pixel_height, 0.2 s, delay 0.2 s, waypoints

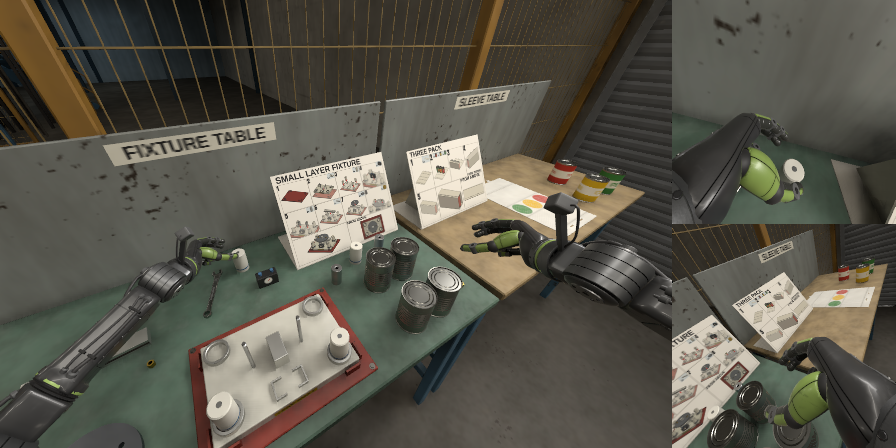R 303 343 410, -60 57 56, 68 -1 74, 60, tips 15 9 124, 24 85 125, 6 84 125, -10 40 66, -21 39 60. L -322 485 528, 55 54 64, 76 0 -65, 63, tips 14 -8 125, 24 -86 126, 6 -86 126, -10 -40 66, -21 -39 59. Base. Camera 584, 0 60 80, 100 0 0

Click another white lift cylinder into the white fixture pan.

R473238240500500500501t500500500i500500500m500501500r500500500l500500500 L228250089500500500501t500500499i500500500m500501500r500500500l500500499 B500500500
